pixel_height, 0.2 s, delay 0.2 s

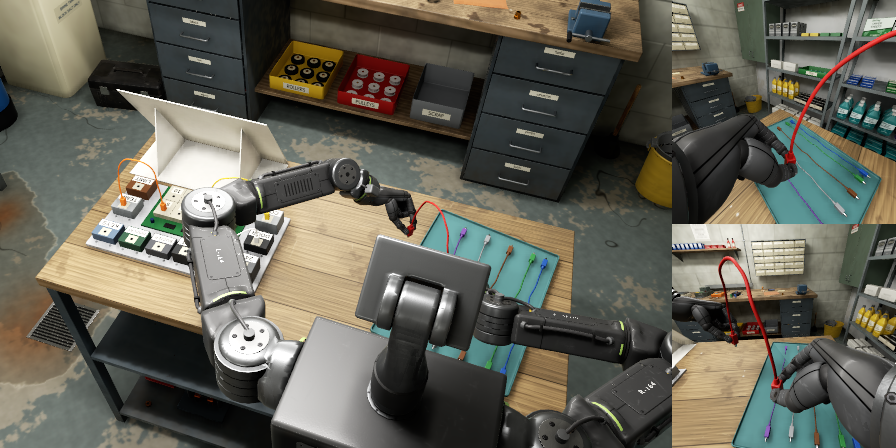R 265 952 702, -52 74 42, 62 0 78, 2, tips 13 29 104, 13 49 105, 5 38 55, -8 35 49, -19 35 44. L 201 953 856, 44 75 -50, -75 0 -66, 1, tips 13 -30 104, 13 -50 106, 6 -37 55, -8 -35 49, -19 -35 44. Base. Camera 1214, 3 74 67, 100 -5 0

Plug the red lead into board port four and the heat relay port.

R446285262500500500498t500506498i501493498m500500500r500500500l501500500 L407227261500500500499t501493498i501508498m500500499r500500500l501500500 B510613501
